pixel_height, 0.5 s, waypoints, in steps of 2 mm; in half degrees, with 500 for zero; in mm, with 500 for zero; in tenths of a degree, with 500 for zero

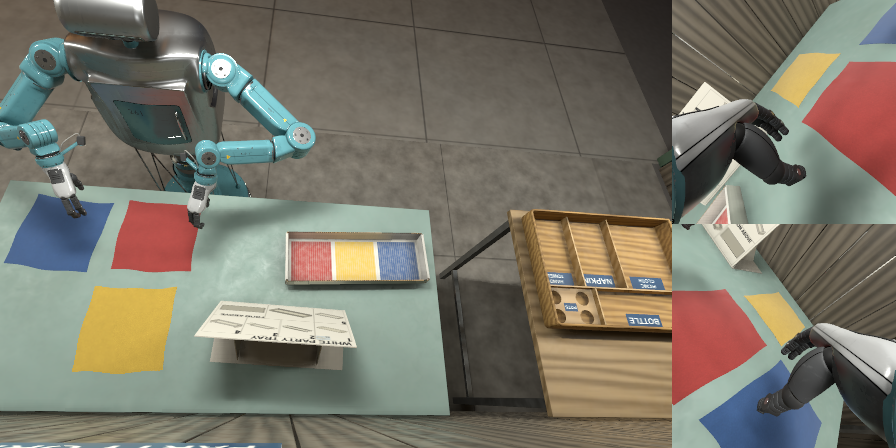R -659 1100 550, 0 100 0, 29 0 -96, 78, tips 16 0 124, 21 92 126, 4 95 125. L -295 1120 535, 0 100 0, 23 0 97, 55, tips 15 -12 124, 21 -82 125, 4 -81 125. Base. Camera 2076, 11 90 42, 99 -13 0

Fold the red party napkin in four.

R109216458500513499471t500511500i500489500m500488500 L185222452501491500500t500500500i500500500m500500500
